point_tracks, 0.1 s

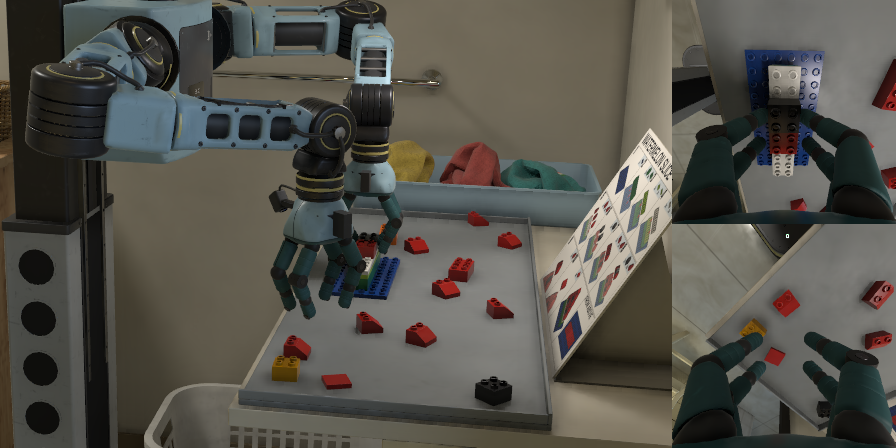R -24 95 1421, -2 96 26, 74 -16 66, 42, tips 18 -30 131, 19 29 131, -19 30 131, -19 -29 131. L 50 27 1803, -2 97 26, 99 6 -14, 27, tips 18 21 130, 19 -22 130, -19 -29 131, -19 29 131. Base. Camera 559, 3 -97 -26
0: (318.4, 206.1, 1.389)
1: (297.8, 302.8, 1.400)
2: (334.5, 292.8, 1.441)
3: (0.018, -0.030, 0.131)
4: (0.019, 0.029, 0.131)
5: (-0.019, 0.030, 0.131)
6: (-0.019, -0.029, 0.131)
10: (368.3, 167.0, 1.773)
11: (380.3, 240.9, 1.800)
12: (351.6, 239.0, 1.807)
13: (0.018, 0.021, 0.130)
14: (0.019, -0.022, 0.130)
15: (-0.019, -0.029, 0.131)
16: (-0.019, 0.029, 0.131)
base: (0.000, 0.000, 0.000)

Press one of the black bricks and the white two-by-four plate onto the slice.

0: (318.4, 206.4, 1.389)
1: (297.8, 303.1, 1.400)
2: (334.6, 293.1, 1.441)
4: (0.019, 0.030, 0.131)
5: (-0.019, 0.029, 0.131)
10: (368.4, 166.9, 1.773)
11: (375.6, 240.4, 1.802)
12: (356.4, 239.1, 1.806)
13: (0.018, 0.018, 0.130)
14: (0.019, -0.018, 0.129)
